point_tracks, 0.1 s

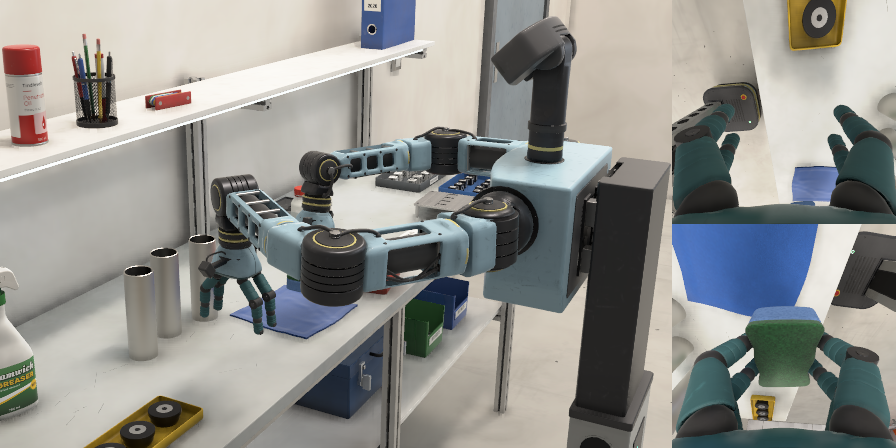R -55 103 1882, -10 98 15, 94 15 -32, 44, tips 18 -29 132, 19 32 131, -19 30 131, -19 -31 131. L -173 160 1598, -1 95 32, -84 -19 51, 103, tips 19 60 131, 19 -60 131, -19 -60 131, -19 60 131. Camera 839, 1 -95 -32
0: (314.1, 215.7, 1.865)
1: (293.9, 270.1, 1.892)
2: (322.8, 275.2, 1.872)
3: (0.018, -0.029, 0.132)
4: (0.019, 0.032, 0.131)
5: (-0.019, 0.030, 0.131)
6: (-0.019, -0.031, 0.131)
10: (235.2, 250.2, 1.559)
11: (209.7, 305.8, 1.630)
12: (264.7, 322.5, 1.567)
13: (0.019, 0.060, 0.131)
14: (0.019, -0.060, 0.131)
15: (-0.019, -0.060, 0.131)
16: (-0.019, 0.060, 0.131)

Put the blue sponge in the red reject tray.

0: (323.1, 204.8, 1.933)
1: (307.3, 258.3, 1.958)
2: (329.1, 261.4, 1.945)
3: (0.019, -0.025, 0.131)
4: (0.019, 0.026, 0.131)
5: (-0.019, 0.025, 0.131)
6: (-0.019, -0.025, 0.130)
15: (-0.019, -0.061, 0.131)
